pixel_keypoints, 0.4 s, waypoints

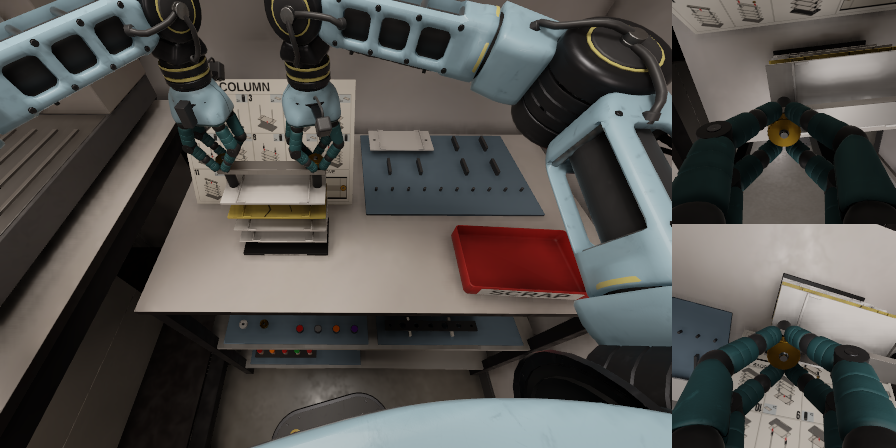R -37 -118 489, 0 60 80, -96 22 -16, 1, tips 19 -9 131, 19 8 132, -19 8 132, -19 -8 131. L -200 -118 490, 0 60 80, 99 10 -7, 1, tips 19 8 131, 19 -9 132, -19 -9 131, -19 10 131. Base. Camera 574, 0 -60 -80

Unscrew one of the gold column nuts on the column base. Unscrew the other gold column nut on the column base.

R473301503482398504475402500t500509495i500484492m500484491r500515492 L359302501392399505382401497t500490495i500517492m500516492r500483492 B500500500
